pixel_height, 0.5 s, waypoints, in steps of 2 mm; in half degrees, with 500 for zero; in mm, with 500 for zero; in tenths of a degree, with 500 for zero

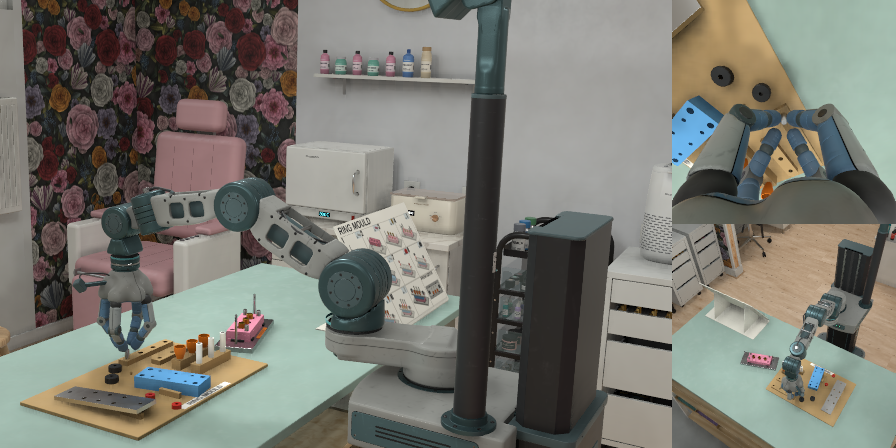R -428 614 1715, 0 100 0, 22 0 97, 18, tips 0 -18 158, 18 0 157, 0 19 158, -18 0 158. Base. Camera 1522, 1 20 98, 100 -3 0

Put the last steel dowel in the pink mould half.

R126348445500500500499i500500500m500500500r499500500 B500500500
